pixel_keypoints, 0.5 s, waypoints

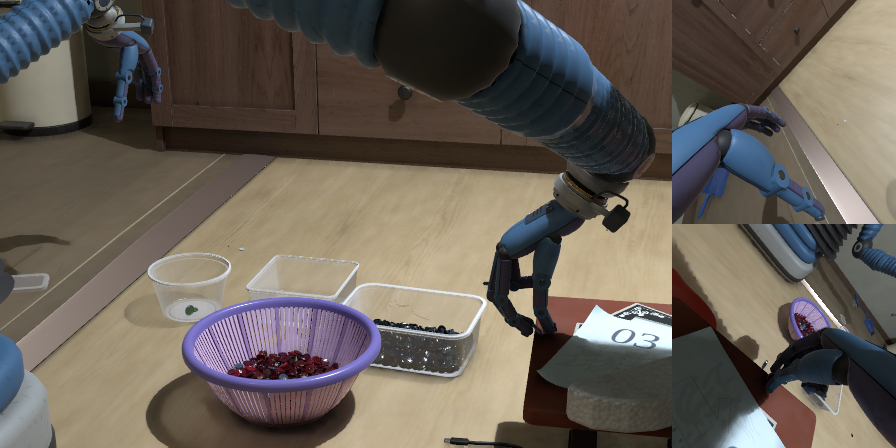R 246 118 1352, 13 94 32, -97 4 25, 11, tips 15 31 144, 23 57 143, 6 57 142, -9 32 71. L -346 -204 1935, 2 94 34, -28 33 -90, 116, tips 15 27 139, 23 -111 142, 6 -111 142, -11 -112 137. Camera 781, -2 -94 -35

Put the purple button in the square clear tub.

R699504499717644499688643499t500500500r500500500 L295219500
